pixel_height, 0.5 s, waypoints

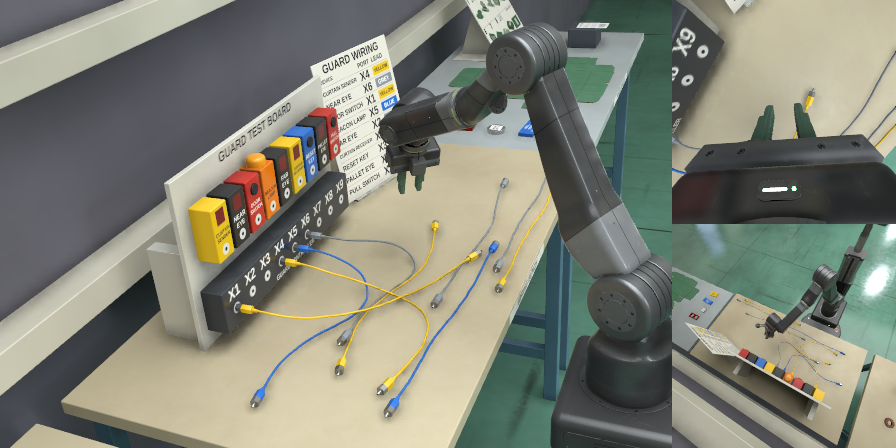R 89 783 1655, -9 93 36, 97 0 24, 28. Base. Camera 914, -5 46 89, 100 10 0

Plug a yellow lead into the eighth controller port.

R432203067500538499500 B500500500
